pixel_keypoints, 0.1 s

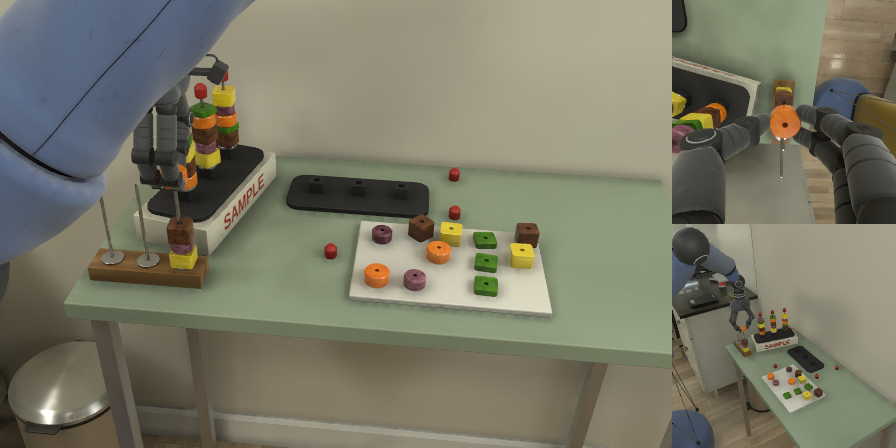R -225 -76 986, -2 84 54, -11 53 -84, 26, tips 0 -26 176, 15 23 178, -15 22 178. Base. Camera 674, 1 -83 -56

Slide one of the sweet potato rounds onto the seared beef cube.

R328303507340417500334434513t500511497i500491497m500494498 B500500500
